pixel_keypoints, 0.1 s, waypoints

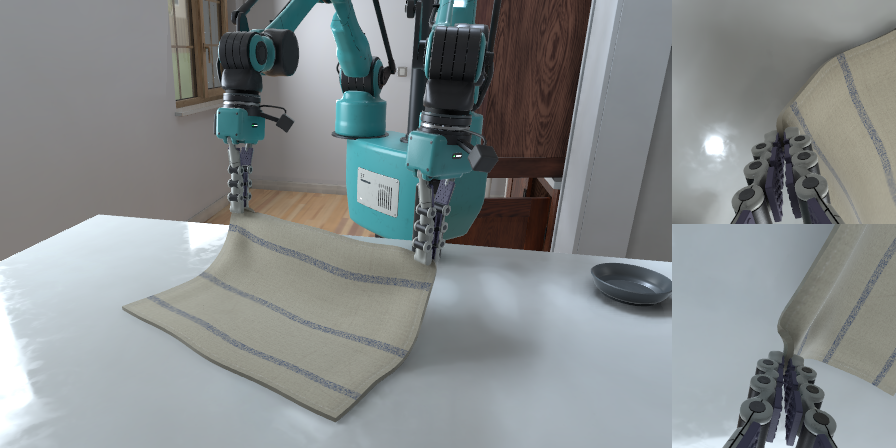R -171 -38 909, -6 98 17, -36 14 -92, 2. L 127 36 706, -7 95 30, -78 13 -61, 2. Camera 1374, 2 -95 -32

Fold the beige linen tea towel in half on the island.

R406337493406441485399440492 L603374486588508480596503490
